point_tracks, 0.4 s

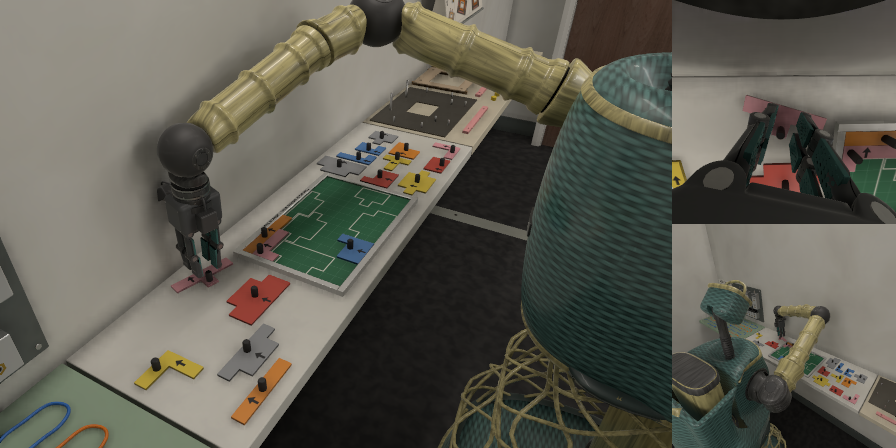R -251 65 974, -4 80 61, 72 -40 57, 28. Camera 657, 1 -82 -57
0: (192.9, 205.5, 0.902)
1: (189.7, 263.5, 0.961)
2: (211.7, 252.4, 0.988)

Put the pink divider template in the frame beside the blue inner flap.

0: (194.4, 212.9, 0.911)
1: (192.0, 269.3, 0.971)
2: (212.1, 259.1, 0.996)
